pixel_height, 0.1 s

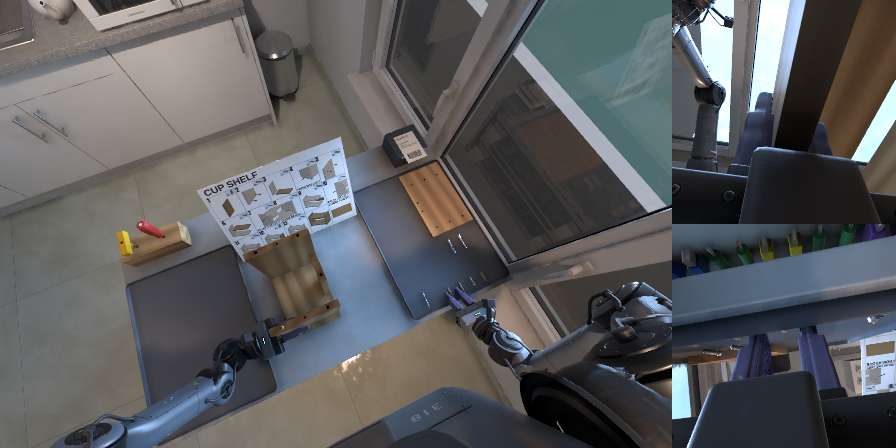R 372 940 87, -31 64 70, -92 0 -40, 26. L -90 836 3, 92 -2 40, -40 0 92, 20. Base. Camera 962, 0 94 33, 100 0 0

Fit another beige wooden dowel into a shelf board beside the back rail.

R452294022500500500494 L302322127500500500480 B500500500
